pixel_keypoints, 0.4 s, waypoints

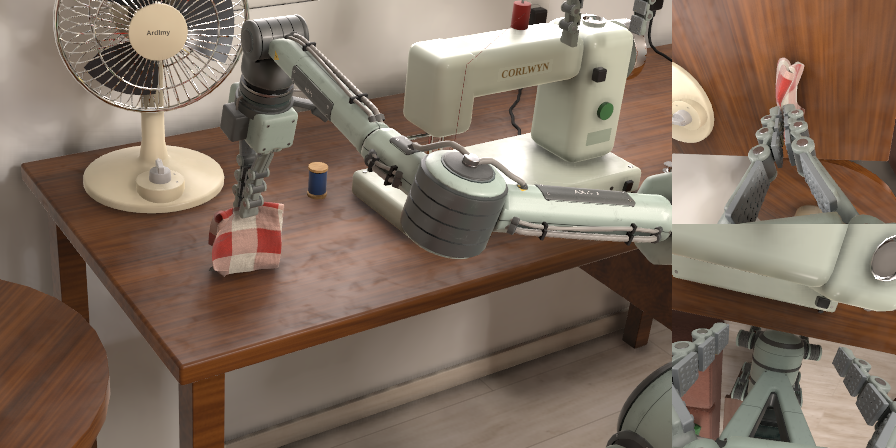R 373 -259 1564, -6 88 48, 85 -21 48, 116. L -114 -29 1431, -18 75 64, 52 62 -59, 2. Camera 1533, 5 -88 -48

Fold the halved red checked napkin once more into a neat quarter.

R779117500 L411328515398438520392425517
